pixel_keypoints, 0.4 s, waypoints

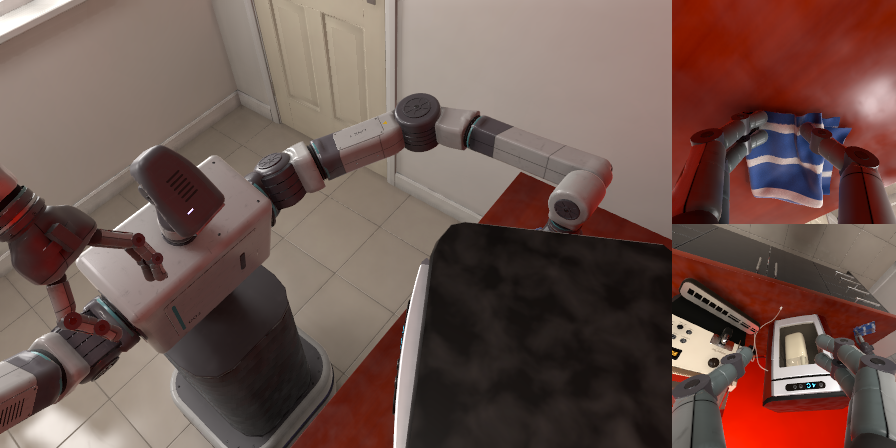R -253 94 603, 55 65 53, 36 -76 55, 69, tips 0 -44 146, 12 43 146, -12 43 147. L 459 98 1069, 9 62 78, -99 15 0, 35, tips 0 26 145, 12 -26 147, -12 -26 146. Camera 1868, -9 -62 -78

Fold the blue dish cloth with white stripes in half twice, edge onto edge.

R214520499274660498318566502t500500500i500500500m500500500 L718518502685570502721562502t500516500i500492499m500486500
